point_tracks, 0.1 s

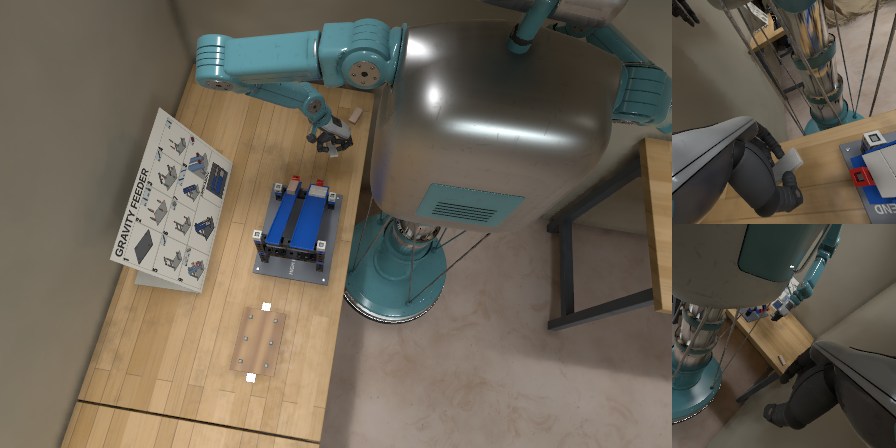R 458 -389 1212, -5 36 93, -100 -2 -4, 21, tips 15 22 125, 15 73 125, 6 43 74. L -12 -214 1323, -22 51 83, -94 12 -32, 11, tips 17 -27 107, 18 -64 108, 6 -44 70. Base. Camera 1282, 5 -36 -93
0: (525.0, 46.0, 1.100)
1: (512.8, 78.5, 1.213)
2: (497.7, 78.0, 1.211)
3: (0.015, 0.022, 0.125)
4: (0.015, 0.073, 0.125)
5: (0.006, 0.043, 0.074)
10: (340.3, 121.8, 1.223)
11: (325.9, 150.6, 1.318)
12: (335.9, 149.9, 1.328)
13: (0.017, -0.027, 0.107)
14: (0.018, -0.064, 0.108)
15: (0.006, -0.044, 0.070)
base: (0.000, 0.000, 0.000)

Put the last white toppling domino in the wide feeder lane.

0: (525.1, 45.8, 1.100)
1: (513.0, 78.4, 1.213)
2: (497.7, 77.8, 1.211)
3: (0.016, 0.022, 0.125)
10: (339.4, 123.2, 1.214)
11: (324.7, 154.0, 1.304)
12: (334.0, 152.4, 1.316)
13: (0.017, -0.028, 0.106)
14: (0.018, -0.062, 0.107)
15: (0.006, -0.044, 0.069)
